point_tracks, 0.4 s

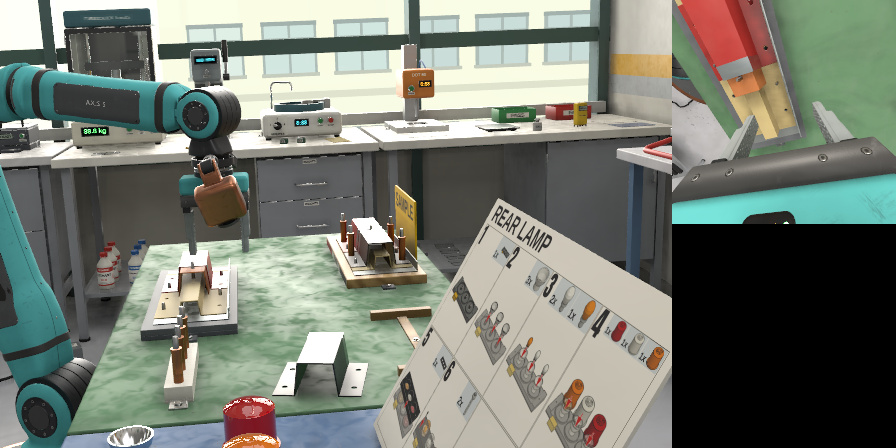R -197 37 1401, 4 97 22, 100 -5 4, 77. Camera 442, -4 -98 -21
0: (212.9, 174.8, 1.375)
1: (189.4, 246.6, 1.399)
2: (247.0, 243.4, 1.404)

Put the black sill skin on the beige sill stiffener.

0: (234.7, 183.4, 1.291)
1: (209.3, 259.0, 1.318)
2: (270.1, 256.9, 1.316)
